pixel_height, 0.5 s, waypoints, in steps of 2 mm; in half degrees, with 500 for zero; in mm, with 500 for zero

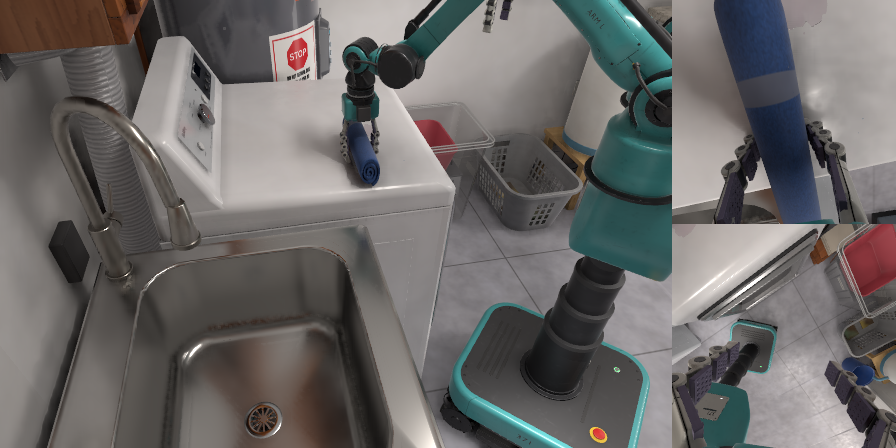R 434 433 1350, 0 100 0, 57 0 82, 116. L 49 651 1046, 0 100 -1, 99 0 16, 55. Camera 1631, -1 65 76, 100 2 0

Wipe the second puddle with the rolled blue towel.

R495025599500500500500 L387151489501500500492
